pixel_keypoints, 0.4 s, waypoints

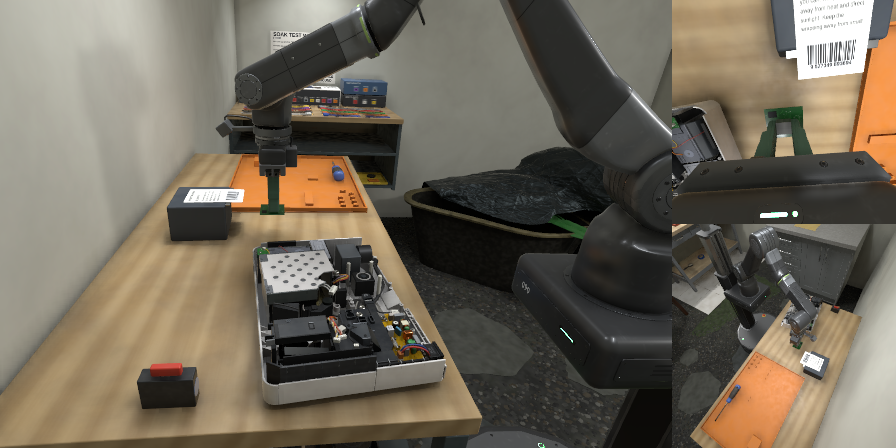R -123 -41 802, -4 91 41, -12 -41 90, 20. Camera 379, 5 -91 -41

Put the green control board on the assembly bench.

R424396541426483551427478528
